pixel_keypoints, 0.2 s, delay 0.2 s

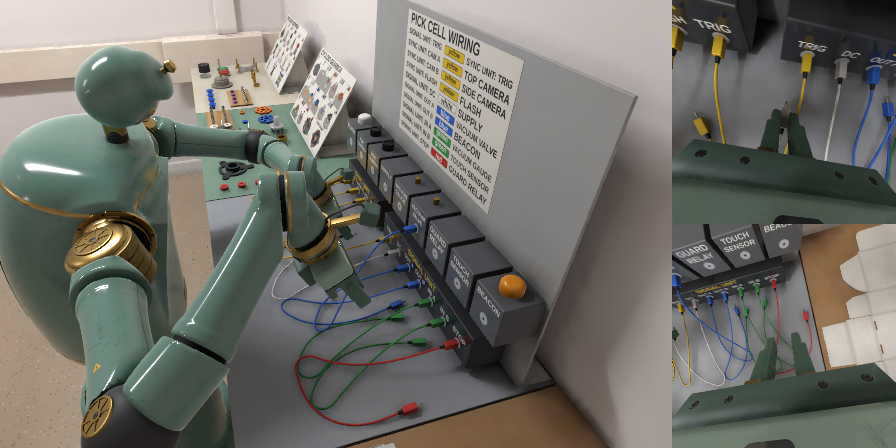R 34 104 686, 48 62 62, 29 56 -78, 22. L 26 21 1127, 49 64 59, 22 57 -79, 12. Camera 742, 0 -81 -58

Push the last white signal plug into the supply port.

R482531500 L497410471522465479520458471
